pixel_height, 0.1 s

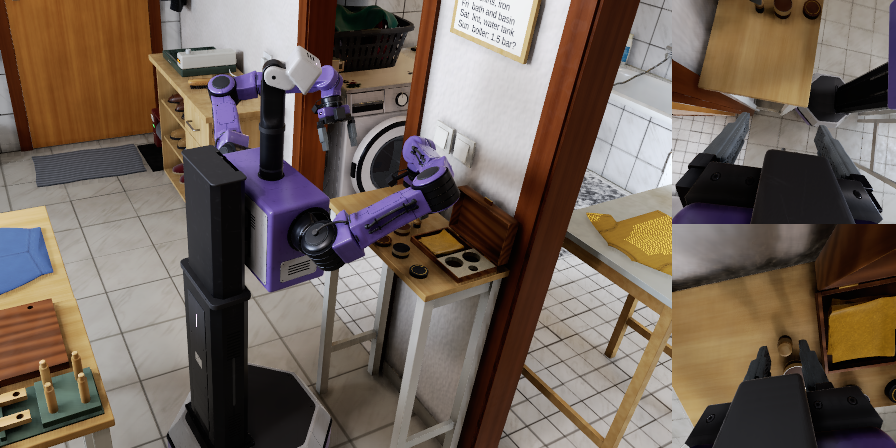R 324 954 1644, 15 99 8, 49 0 -87, 42. L 78 858 1867, 24 86 -44, -87 0 -49, 94. Base. Camera 1011, 4 53 85, 100 -8 0

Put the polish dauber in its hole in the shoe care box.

R417214041500500500500 L339144153 B500500500
